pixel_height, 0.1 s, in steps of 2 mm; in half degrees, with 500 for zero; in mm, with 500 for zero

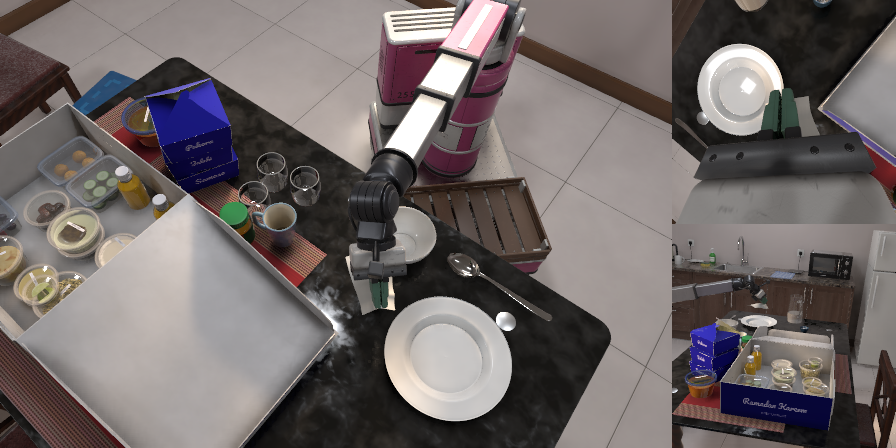R 81 854 371, 8 73 -68, -99 -1 -12, 1. Camera 1837, 0 85 53, 100 0 0

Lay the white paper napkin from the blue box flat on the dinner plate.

R403313482502494499499
